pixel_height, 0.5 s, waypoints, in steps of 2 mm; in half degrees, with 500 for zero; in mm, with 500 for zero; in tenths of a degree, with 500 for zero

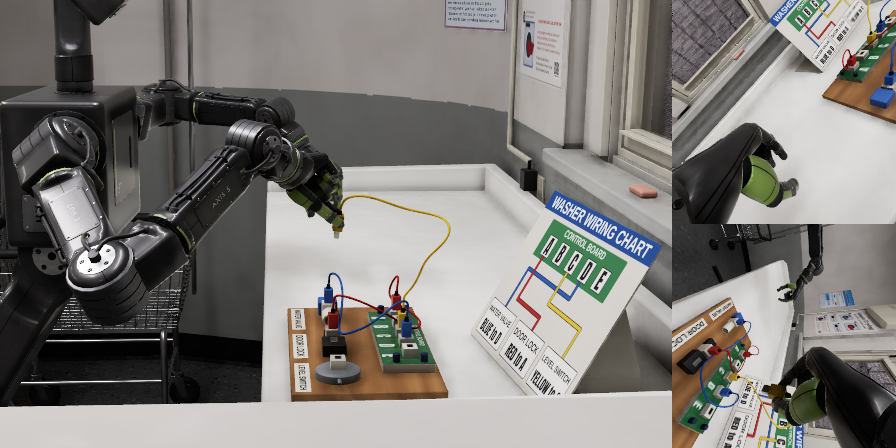R 2 361 1649, 69 71 14, -4 -15 99, 4, tips 15 32 124, 16 59 126, 6 45 63, -10 42 56, -22 42 51. L -27 465 2178, 0 100 0, -97 0 25, 17, tips 15 -24 124, 15 -70 125, 6 -43 74, -10 -40 66, -21 -39 60. Base. Camera 1478, 0 22 98, 100 0 0

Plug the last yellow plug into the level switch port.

R332296500489496487496t503526490i505476489m500500500r500500500l500500500 L321211506500500500501t500500500i500500500m500500500r500500500l500500500 B500500500
